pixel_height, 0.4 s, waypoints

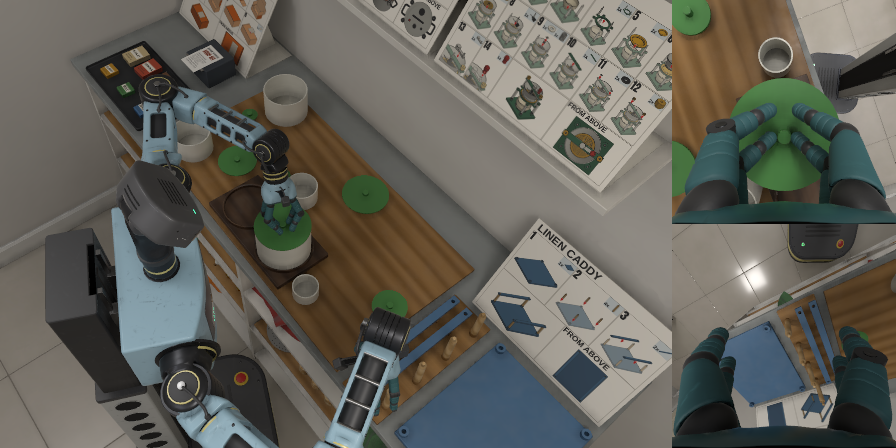R 126 1217 445, 0 100 0, -25 0 97, 112, tips 19 -66 131, 19 66 131, -19 66 131, -19 -66 131. L -81 1332 883, 13 91 -38, -95 0 -31, 15, tips 19 16 131, 19 -15 131, -19 -16 131, -19 16 131. Base. Camera 1492, 3 83 55, 100 -4 0

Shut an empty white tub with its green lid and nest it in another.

R375375275500500500500r500500500 L281209180500490500501t500500500i500500500m500500500r500500500 B500500500
